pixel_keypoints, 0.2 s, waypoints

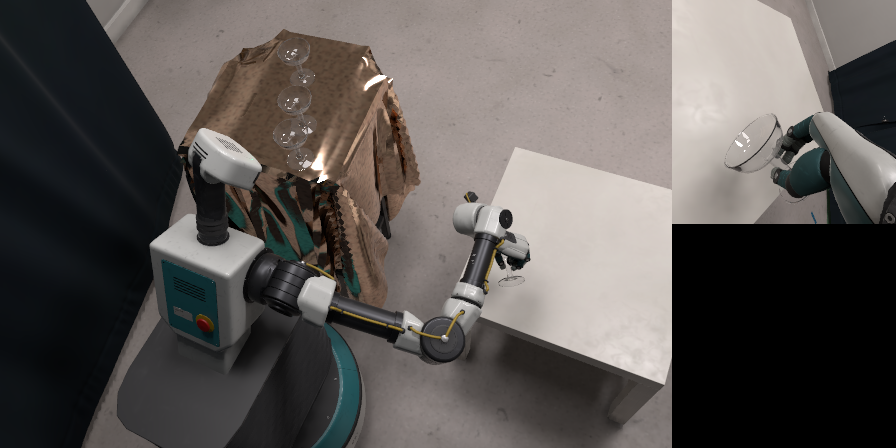R 439 103 1652, 11 70 71, 99 -11 -4, 10, tips 15 33 124, 24 59 125, 6 58 125, -10 41 58, -21 40 53. Camera 2112, -16 -48 -86

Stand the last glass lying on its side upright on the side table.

R668490491657538495665536496t502517494i498493497m499492497r499500499l500501498
